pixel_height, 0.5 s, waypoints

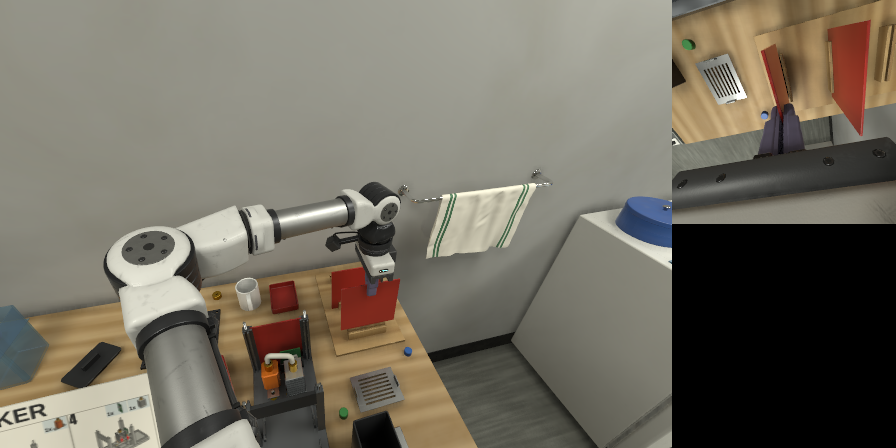R 79 505 474, 1 100 0, -23 0 97, 2. Base. Camera 679, 0 57 82, 100 0 0

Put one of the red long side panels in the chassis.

R369256272500526500498 B500500500
